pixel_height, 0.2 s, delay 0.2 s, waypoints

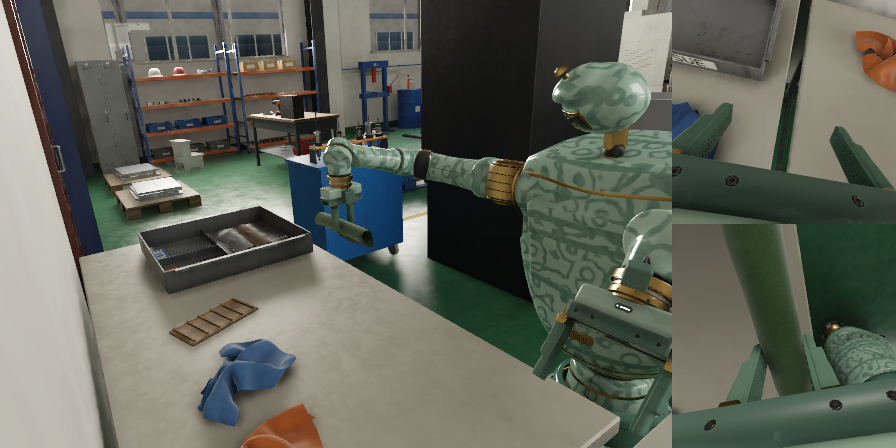R -6 420 1205, 0 100 0, 84 0 54, 38. L 270 375 425, -57 75 -35, -52 0 85, 105. Base. Camera 570, -2 32 95, 100 7 0

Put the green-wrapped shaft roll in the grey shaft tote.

R343216151502502499490 L587393195499501501500 B500500500
